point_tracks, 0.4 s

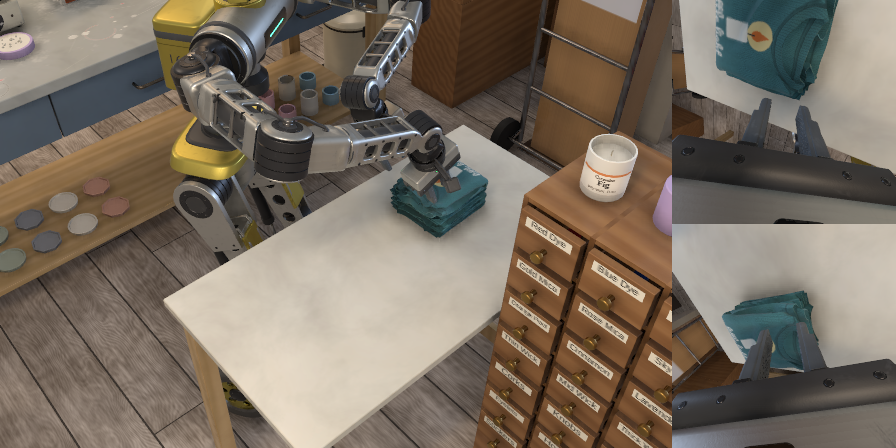R 206 -68 1494, 27 46 85, -71 69 -15, 30. L 120 -139 1570, 36 53 76, -70 70 -15, 31. Base. Camera 1139, -2 -72 -70
0: (427.6, 157.3, 1.392)
1: (446.0, 180.5, 1.497)
2: (428.8, 197.6, 1.490)
10: (373.6, 121.1, 1.478)
11: (383.7, 165.5, 1.566)
12: (400.4, 149.1, 1.574)
base: (0.000, 0.000, 0.000)

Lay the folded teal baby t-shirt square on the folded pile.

0: (434.7, 142.9, 1.375)
1: (447.5, 172.5, 1.481)
2: (428.7, 188.9, 1.467)
10: (378.4, 105.7, 1.463)
11: (381.7, 156.1, 1.544)
12: (400.9, 140.0, 1.558)
